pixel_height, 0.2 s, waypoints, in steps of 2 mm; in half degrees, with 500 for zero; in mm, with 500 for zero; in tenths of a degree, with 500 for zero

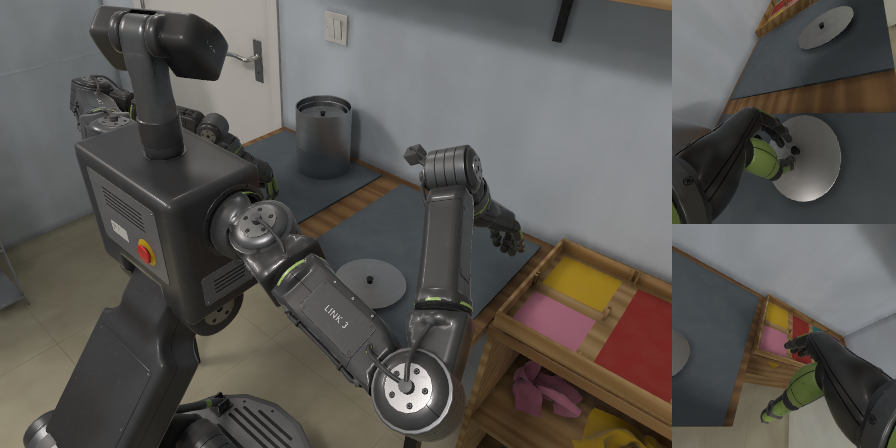R 246 541 668, 0 100 0, 86 0 52, 96, tips 15 -12 123, 21 106 124, 4 106 125, -13 107 122, -28 104 102. L -186 753 1129, 0 100 0, -100 0 8, 19, tips 15 -30 124, 24 -64 125, 6 -64 125, -10 -40 66, -22 -39 60. Base. Camera 1611, 1 59 81, 100 -2 0

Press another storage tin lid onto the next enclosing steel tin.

R474252535 L259203425500500500499t500500500m500500500r500500499l500500500 B500501500
